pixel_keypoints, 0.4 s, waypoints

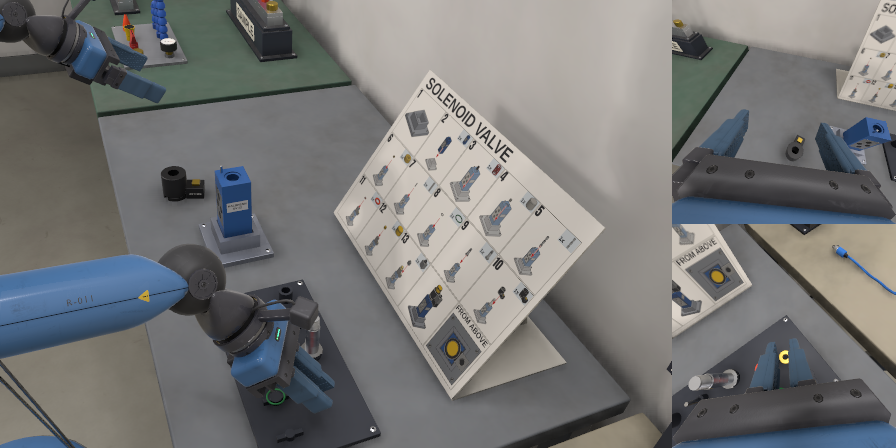R -21 205 773, 60 66 46, -9 63 -77, 17. L -312 -242 1041, 65 22 73, 47 64 -61, 94. Base. Camera 709, 7 -77 -63

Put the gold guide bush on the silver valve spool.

R360502561426575558425591577 L242233500 B500500500
